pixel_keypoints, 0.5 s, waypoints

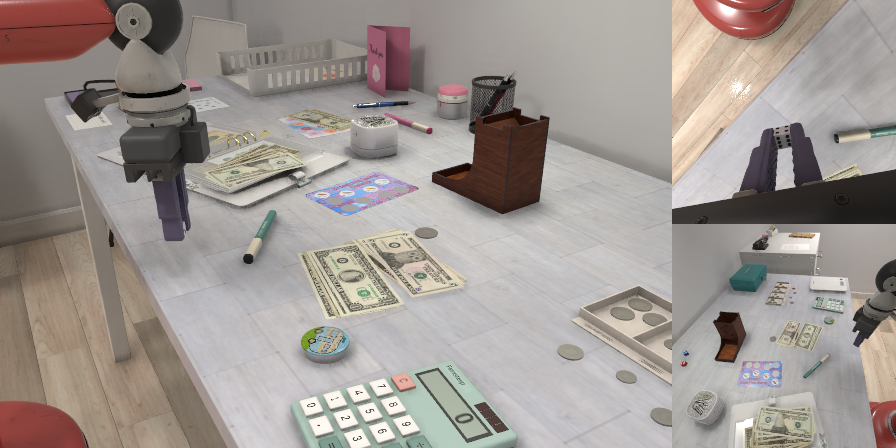R -176 1 724, 4 90 44, 7 -44 90, 15. Camera 1145, -2 -90 -43

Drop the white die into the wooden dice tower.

R433253576490384581487372569
